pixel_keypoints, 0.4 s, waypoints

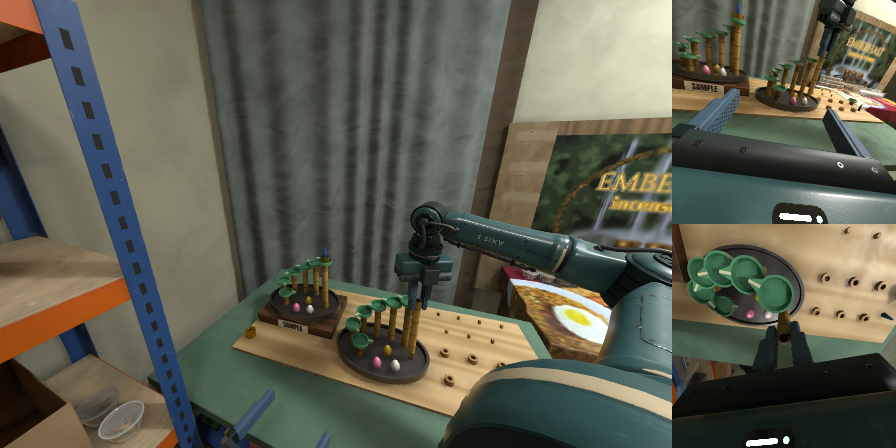R 191 186 523, 0 95 31, 100 -1 5, 17. L -70 321 368, 54 -33 78, 84 16 -51, 110. Base. Head -38 18. Camera 530, 0 -95 -31

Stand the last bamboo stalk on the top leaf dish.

R586551502573620502586619502 L390897500
